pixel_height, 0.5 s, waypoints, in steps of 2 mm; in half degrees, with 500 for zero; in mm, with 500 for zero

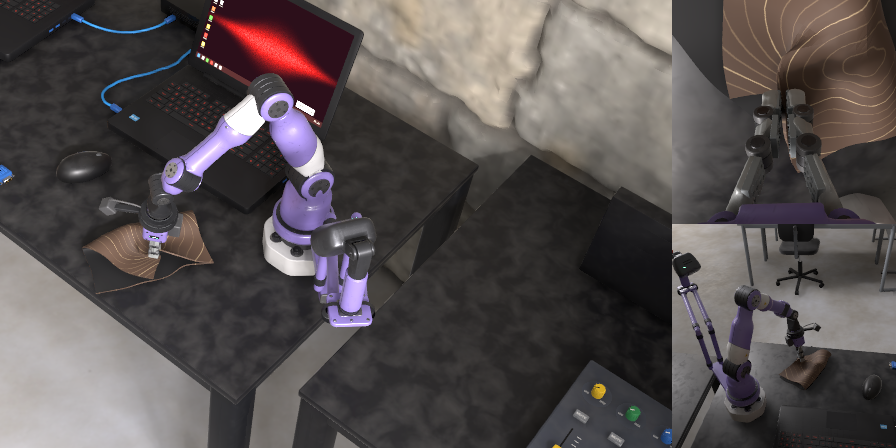R -164 1446 1243, -8 98 19, 8 -19 98, 3. Camera 2234, 9 73 68, 99 -12 0

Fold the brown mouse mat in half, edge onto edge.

R157215423475507504497
